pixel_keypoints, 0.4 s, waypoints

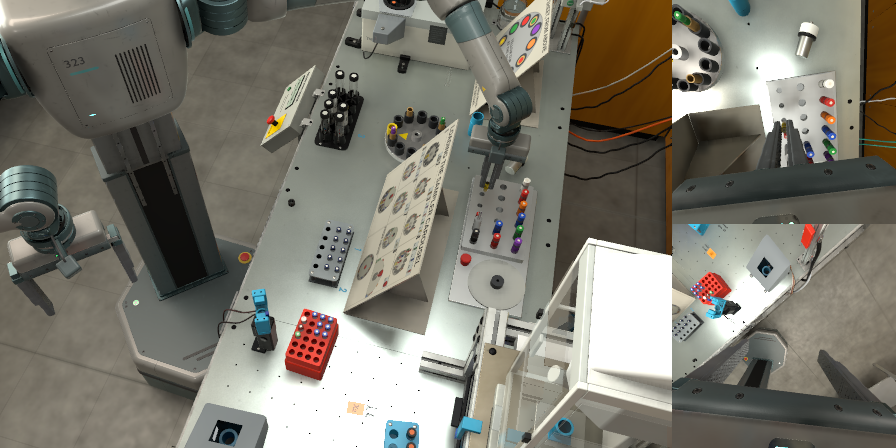R -408 109 1071, 0 55 83, -90 37 -25, 128. L 368 -102 1565, 1 55 83, 96 22 -16, 10. Base. Camera 2254, 0 -56 -83

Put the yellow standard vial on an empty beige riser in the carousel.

R230540500298571500211623500 L652309488646364489638362488 B500500500
